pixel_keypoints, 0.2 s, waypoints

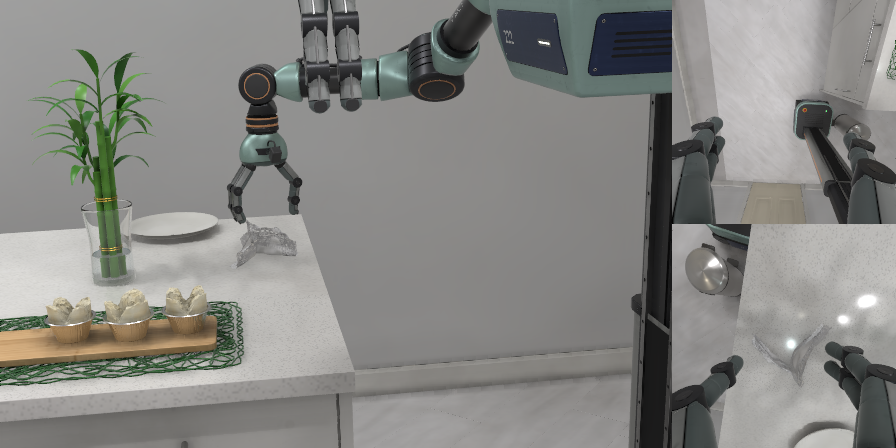R -130 -25 1725, 3 97 25, -91 13 -40, 90, tips 0 -54 146, 12 53 147, -12 53 147. L -9 -113 735, 4 97 25, -12 -24 96, 126, tips 0 75 145, 12 -74 147, -12 -74 147. Camera 1415, -4 -97 -25

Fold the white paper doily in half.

R419393513448481512396491514t500502500i500500500m500500500 L481098500480274500499301500
